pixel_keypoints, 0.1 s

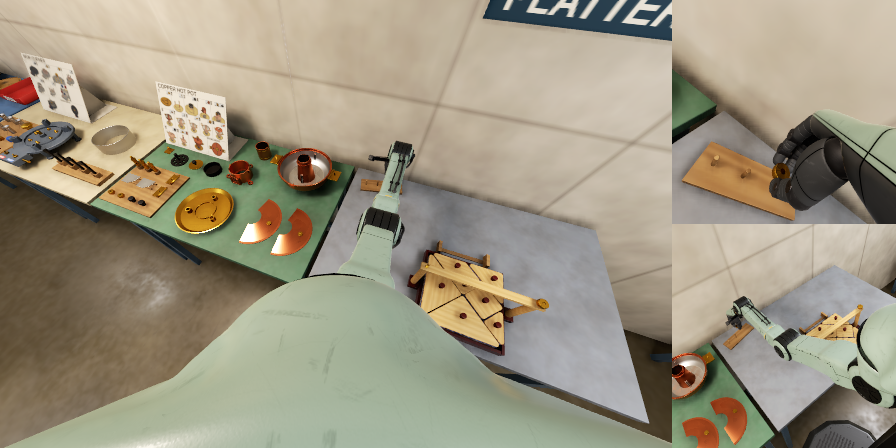R 241 -224 1026, 0 53 85, 30 -81 51, 18, tips 20 36 148, 31 73 150, 7 73 150, -14 51 67. Base. Camera 1655, 0 -53 -84

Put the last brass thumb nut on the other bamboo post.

R558389483551424488553418481t501516496i499493497m500493497r500499501 B500500500
